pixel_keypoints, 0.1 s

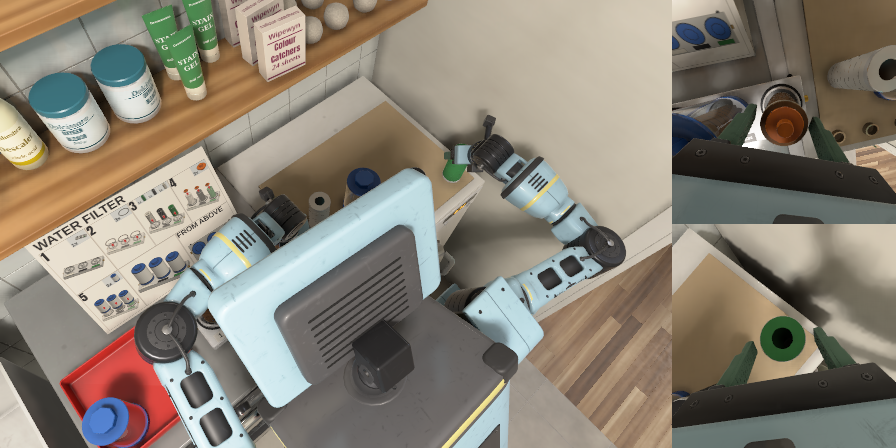R 356 -192 1294, -7 -13 99, 100 -2 7, 80. L -129 41 1124, -12 26 96, 96 -22 17, 74. Base. Camera 1164, 6 -45 -89

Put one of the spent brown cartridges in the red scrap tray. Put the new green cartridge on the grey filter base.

R638396521606398519639397519 L447508515465519513428532513 B500500500
